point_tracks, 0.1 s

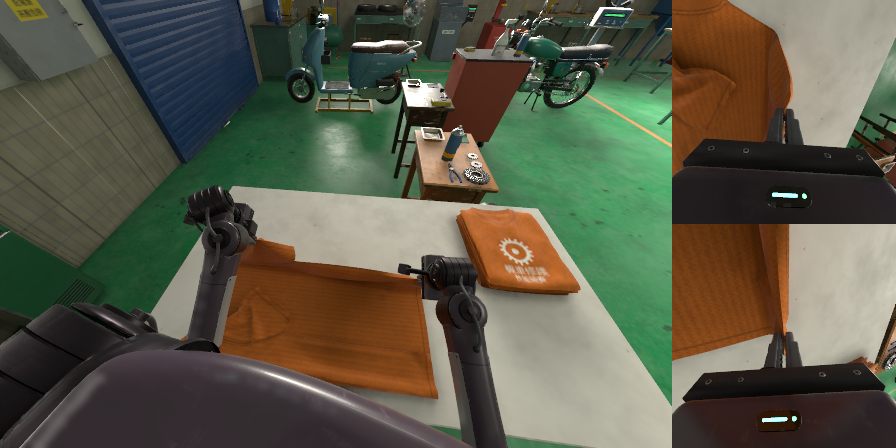R 254 167 666, 4 30 95, 10 -95 30, 4. L -243 44 643, 4 40 92, 11 -91 39, 3. Base. Head 20 49. Camera 697, 0 -66 -75
0: (436.1, 275.9, 0.552)
1: (420.5, 283.2, 0.663)
2: (420.4, 274.8, 0.670)
10: (231.3, 221.7, 0.533)
11: (251.6, 234.7, 0.648)
12: (249.5, 242.3, 0.639)
base: (0.000, 0.000, 0.000)
head: (0.352, 0.852)

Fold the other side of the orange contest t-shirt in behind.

0: (436.0, 276.7, 0.551)
1: (420.5, 282.9, 0.663)
2: (420.4, 276.0, 0.668)
10: (230.2, 223.1, 0.530)
11: (250.6, 236.2, 0.644)
12: (248.8, 242.8, 0.636)
